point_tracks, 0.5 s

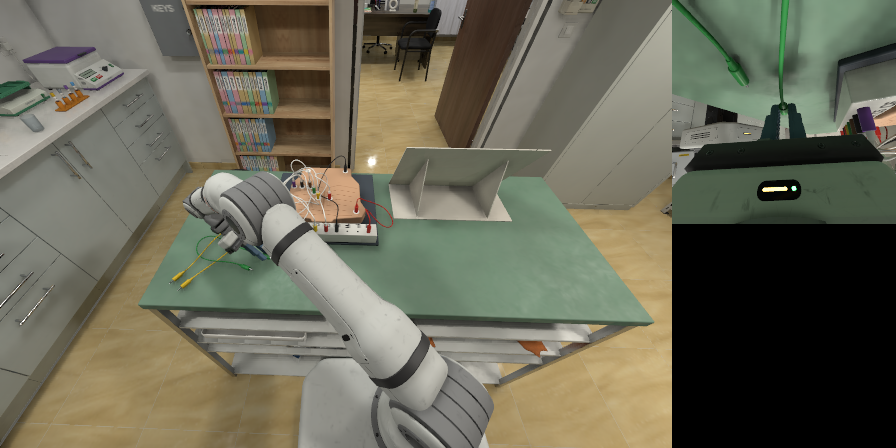R -217 91 791, 66 66 36, 36 -70 62, 11. Base. Head 0 48. Camera 690, 0 -67 -74
0: (231.0, 227.0, 0.747)
1: (260.1, 257.2, 0.781)
2: (265.6, 249.2, 0.800)
base: (0.000, 0.000, 0.000)
head: (-0.001, 0.838)

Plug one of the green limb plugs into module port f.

0: (249.2, 230.0, 0.721)
1: (280.7, 257.7, 0.763)
2: (283.5, 252.2, 0.775)
